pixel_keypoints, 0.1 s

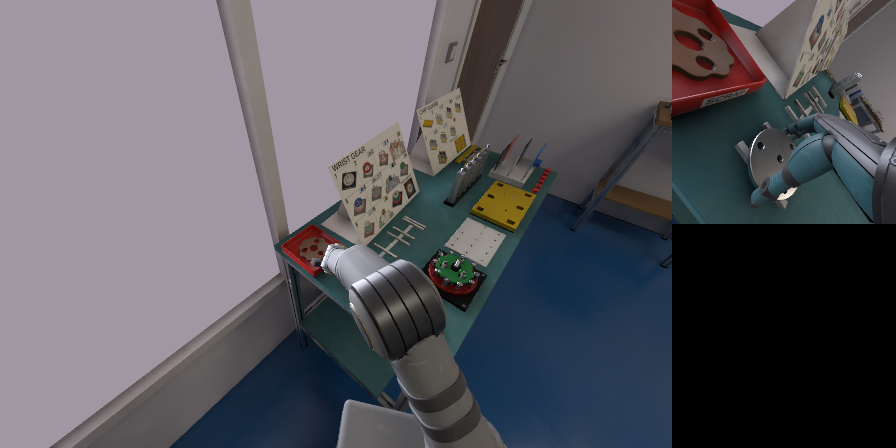R 60 159 803, 4 75 66, 55 -57 61, 78, tips 13 -7 104, 20 84 105, 5 85 105. Base. Camera 1481, 0 -73 -68

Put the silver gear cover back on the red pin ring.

R519527476511584483526556473t500515503i499490502m500494500
